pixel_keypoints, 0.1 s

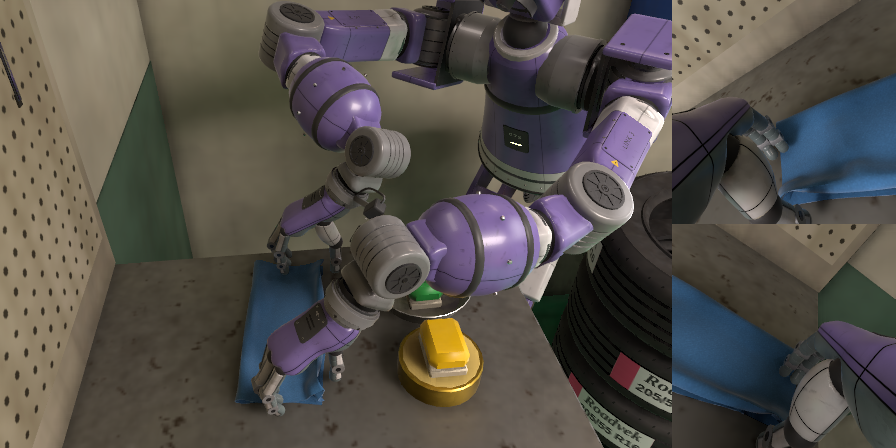R -42 64 887, 3 79 62, -100 -2 7, 63, tips 15 7 125, 21 85 127, 4 84 126, -14 84 123. L -41 200 718, 3 78 63, 95 -21 22, 64, tips 15 -6 125, 21 -85 126, 4 -84 126, -13 -85 123. Camera 1484, 0 -79 -62

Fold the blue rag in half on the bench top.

R467467500500560500444558500t500497500i501505499m500505499r501506498 L460638500500719501433748499t500501500i501496499m500495499r501496499
